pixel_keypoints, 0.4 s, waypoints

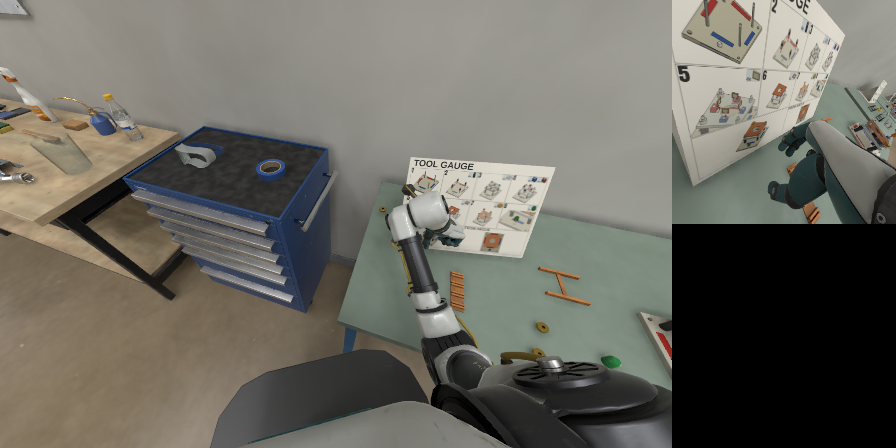R 302 56 683, 1 66 75, 93 -28 24, 46, tips 15 17 124, 23 77 125, 6 77 126, -10 40 66, -22 39 60. Base. Head -12 48. Camera 1502, 0 -66 -75

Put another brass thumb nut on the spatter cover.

R612485498587532497607520500t500500500r500500500l501500499 B538579606
